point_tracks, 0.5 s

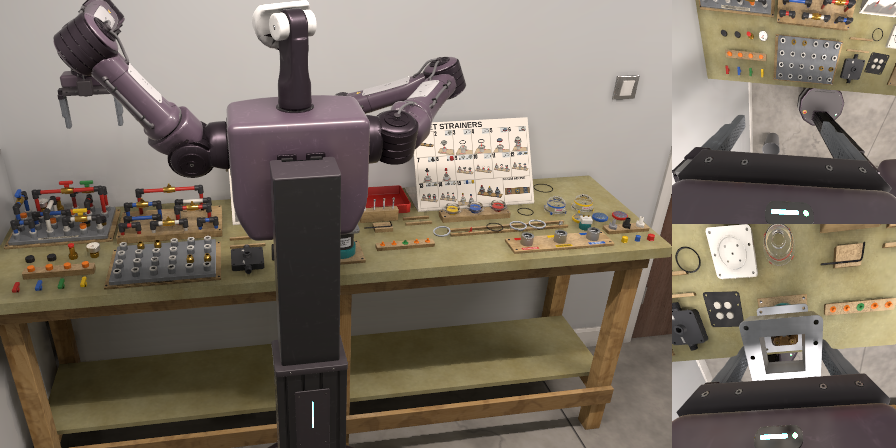R 17 -67 1934, 0 88 48, 99 -7 14, 95. L -588 -250 1614, 0 88 48, 99 -7 14, 110. Base. Camera 1064, 0 -87 -49
0: (341.0, 162.2, 1.876)
1: (321.1, 201.4, 1.926)
2: (360.1, 198.7, 1.942)
10: (84.8, 71.9, 1.556)
11: (121.2, 119.0, 1.624)
12: (65.8, 121.8, 1.605)
base: (0.000, 0.000, 0.000)

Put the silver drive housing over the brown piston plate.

0: (340.8, 162.5, 1.880)
1: (322.5, 201.4, 1.930)
2: (358.1, 199.0, 1.945)
10: (84.9, 71.8, 1.556)
11: (121.3, 119.0, 1.623)
12: (65.8, 121.8, 1.605)
base: (0.000, 0.000, -0.001)
